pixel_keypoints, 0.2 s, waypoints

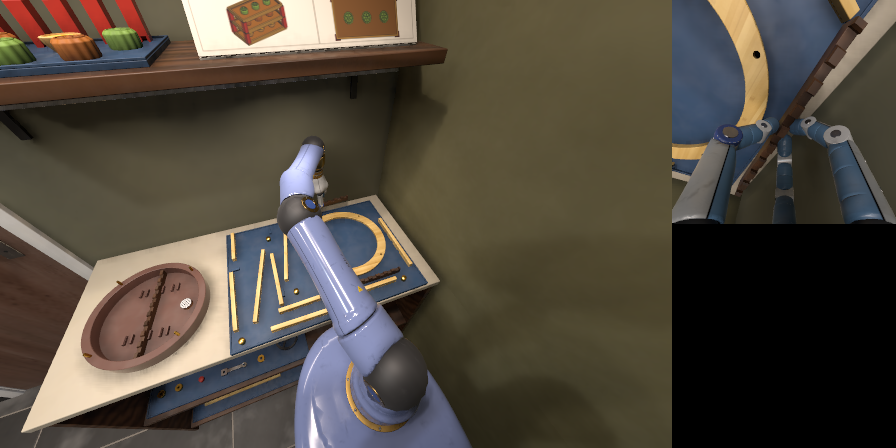R -77 -80 908, -2 65 76, -41 -70 59, 12, tips 0 -15 146, 11 8 145, -11 8 145. Base. Camera 1531, 0 -69 -73

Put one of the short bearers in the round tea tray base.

R465438421470478433467474424t500505498i499498499m501498499 B500499500
